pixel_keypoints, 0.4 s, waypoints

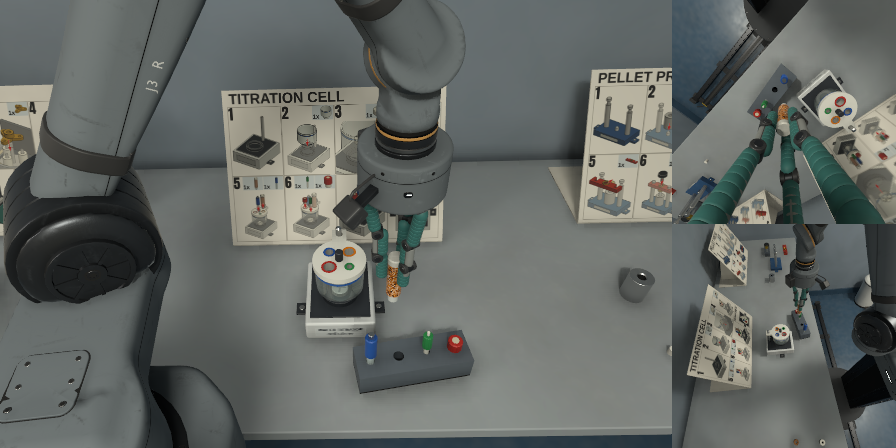R 78 58 642, 3 73 69, -100 2 2, 20. Base. Camera 702, -3 -73 -69

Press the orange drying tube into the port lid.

R528388568539494560517495560 B500500500
